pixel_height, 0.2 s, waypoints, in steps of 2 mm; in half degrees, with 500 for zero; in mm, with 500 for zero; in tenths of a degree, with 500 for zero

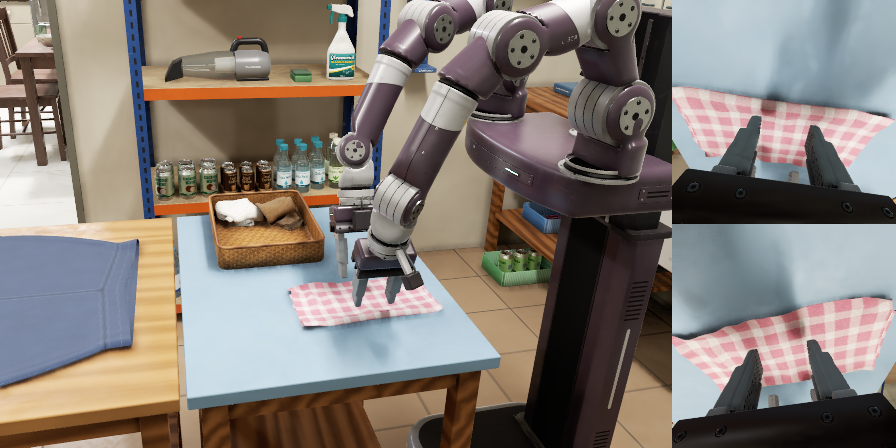R 60 553 1061, 7 94 -33, 97 1 25, 51. L 84 554 967, -10 94 33, -97 -2 -25, 50. Base. Camera 1398, 1 40 92, 100 -3 0

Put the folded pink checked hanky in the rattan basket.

R357277414500501499500 L372302413500499499500 B500500500
